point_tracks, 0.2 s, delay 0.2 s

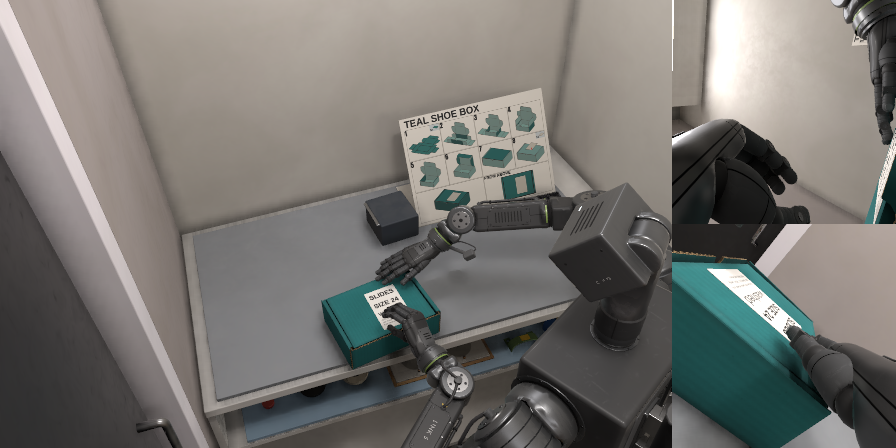R 184 143 1537, -18 79 59, -92 8 -38, 25, tips 47 87 62, 22 120 81, 4 130 85, -15 122 82, -34 104 71. L 121 207 1337, -70 -9 71, -2 99 11, 19, tips 13 -23 105, 17 -55 106, 3 -55 105, -11 -55 102, -23 -57 92. Base. Camera 1203, -9 -74 -67
0: (422.0, 243.6, 1.467)
1: (417.4, 280.0, 1.546)
2: (401.4, 282.0, 1.529)
3: (0.047, 0.087, 0.062)
4: (0.022, 0.120, 0.081)
5: (0.004, 0.130, 0.085)
6: (-0.015, 0.122, 0.082)
7: (-0.034, 0.104, 0.071)
10: (436.9, 331.4, 1.252)
11: (390.9, 328.2, 1.339)
12: (391.4, 310.5, 1.335)
13: (0.013, -0.023, 0.105)
14: (0.017, -0.055, 0.106)
15: (0.003, -0.055, 0.105)
16: (-0.011, -0.055, 0.102)
17: (-0.023, -0.057, 0.092)
base: (0.000, 0.000, 0.000)

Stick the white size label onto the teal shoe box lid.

0: (421.5, 243.9, 1.459)
1: (416.4, 281.0, 1.537)
2: (400.8, 282.9, 1.520)
3: (0.047, 0.088, 0.062)
4: (0.022, 0.121, 0.081)
5: (0.004, 0.128, 0.087)
7: (-0.034, 0.105, 0.071)
10: (438.3, 350.0, 1.242)
11: (399.4, 345.6, 1.343)
12: (398.3, 327.9, 1.337)
14: (0.018, -0.055, 0.106)
15: (0.003, -0.055, 0.106)
